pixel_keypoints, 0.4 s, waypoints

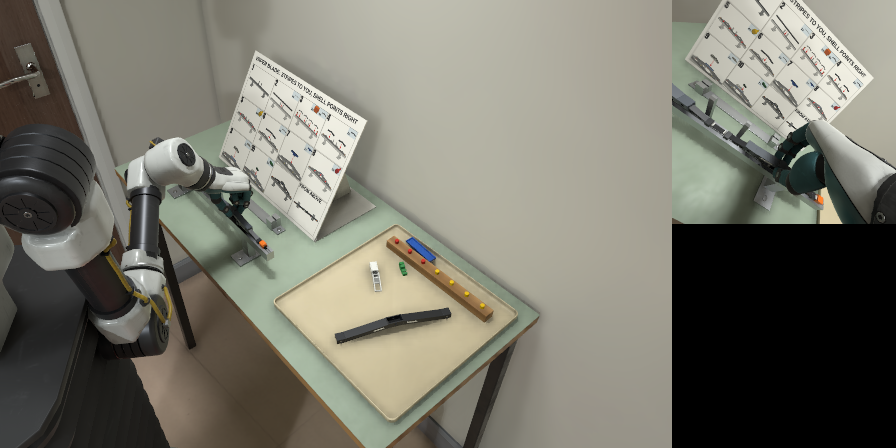R -221 -32 1217, 4 72 70, 74 -49 46, 8, tips 15 35 124, 24 59 125, 7 58 126, -10 43 56, -21 39 53. Base. Camera 916, 0 -73 -68

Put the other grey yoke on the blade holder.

R388411503394480504401474501t501514495i499494498m499493497r500500500l500501500 B500501500
